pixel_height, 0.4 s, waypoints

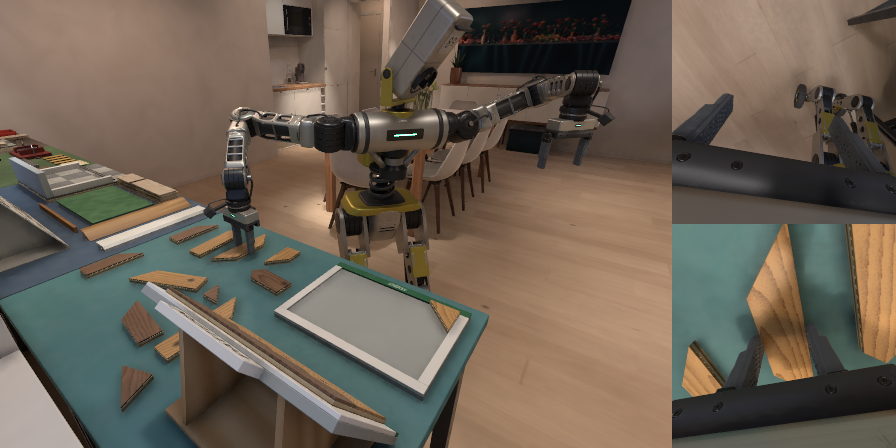R -277 508 904, 0 100 0, -77 0 64, 49. L 634 280 963, 0 100 0, -98 0 -22, 110. Base. Camera 531, 0 44 90, 100 1 0

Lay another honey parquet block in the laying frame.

R243240039500500500494 L559161251 B500500500
